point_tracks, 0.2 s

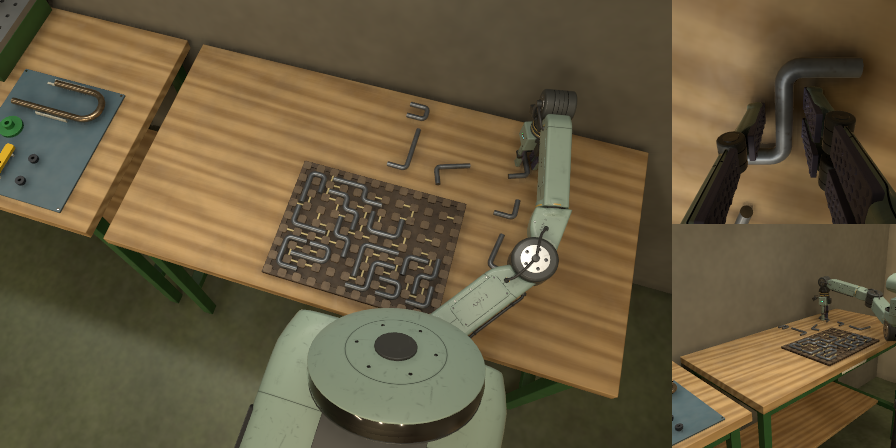R 503 -168 1481, 4 39 92, 100 -5 -2, 29. Base. Camera 1332, -3 -39 -92
0: (539.4, 134.5, 1.371)
1: (516.4, 159.5, 1.482)
2: (535.2, 158.6, 1.481)
base: (0.000, 0.000, 0.000)

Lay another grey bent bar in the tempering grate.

0: (539.4, 134.5, 1.371)
1: (521.9, 159.3, 1.482)
2: (529.7, 158.9, 1.481)
